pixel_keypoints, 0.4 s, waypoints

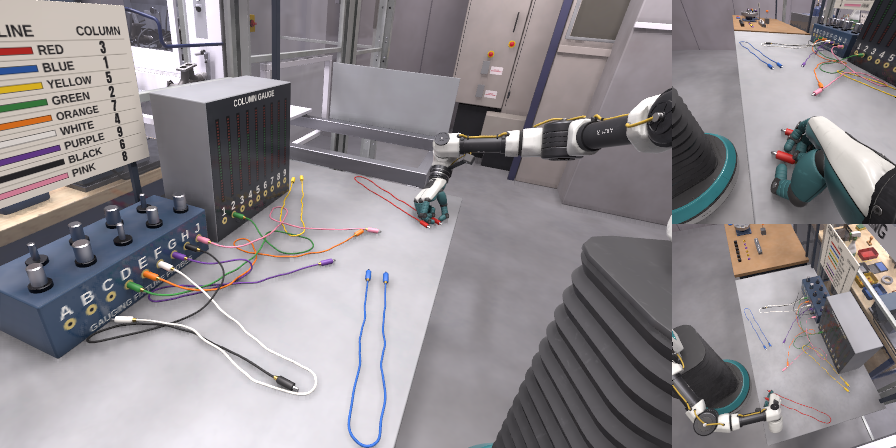R 298 1 1116, 20 98 6, -85 20 -49, 11, tips 17 29 107, 18 65 108, 6 44 73, -10 41 66, -21 39 60. Base. Camera 515, 8 -87 -48

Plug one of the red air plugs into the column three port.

R591442500603499502593504499t500500500i500500500m500500500r500500500l500500500 B500500500
